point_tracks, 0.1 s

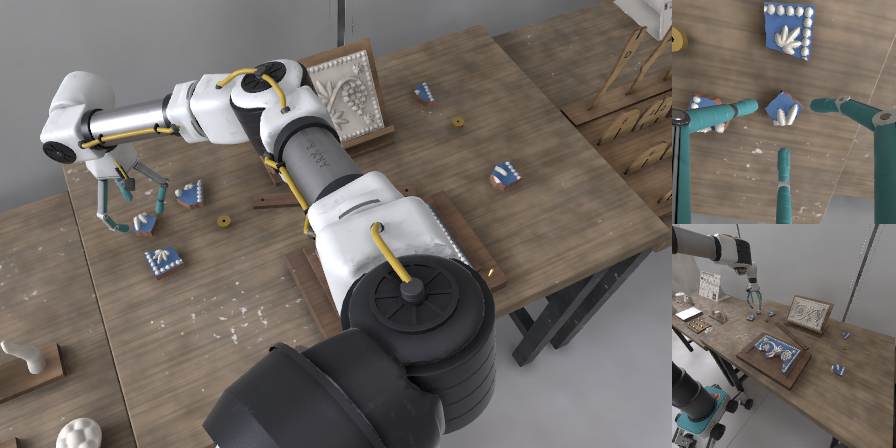R -389 -26 1133, 0 55 84, -99 8 -6, 69, tips 0 -40 200, 35 20 200, -36 20 200. Base. Camera 997, 0 -55 -84
0: (117.4, 171.3, 1.033)
1: (159.3, 207.7, 1.136)
2: (113.4, 211.4, 1.131)
3: (0.000, -0.040, 0.200)
4: (0.035, 0.020, 0.200)
5: (-0.036, 0.020, 0.200)
base: (0.000, 0.000, 0.000)

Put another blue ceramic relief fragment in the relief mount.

0: (120.5, 178.6, 1.049)
1: (159.7, 213.9, 1.152)
2: (118.2, 217.4, 1.147)
3: (0.000, -0.037, 0.199)
4: (0.032, 0.018, 0.199)
5: (-0.032, 0.018, 0.199)
